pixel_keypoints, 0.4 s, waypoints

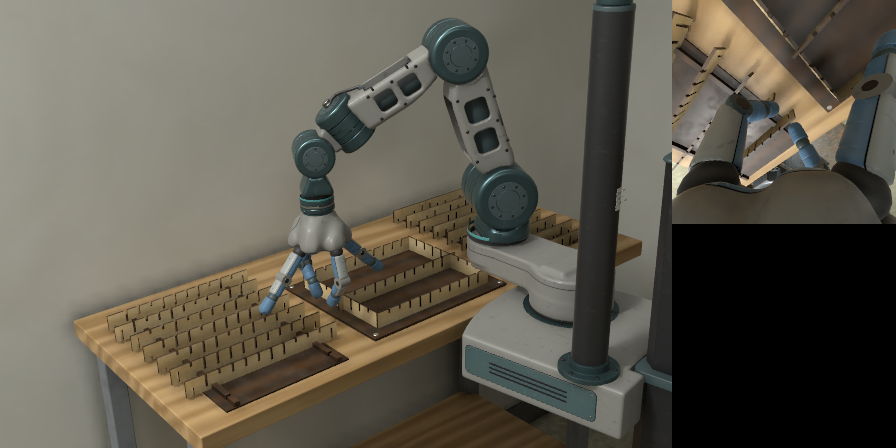R -20 124 1582, 7 93 36, 60 25 -76, 25, tips 0 -22 158, 124 0 138, 0 22 157, -124 0 138. Base. Camera 776, -4 -93 -37

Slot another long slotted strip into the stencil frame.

R421564431418654435435670431t500500500i500500500m500500500r501500501 B500500500
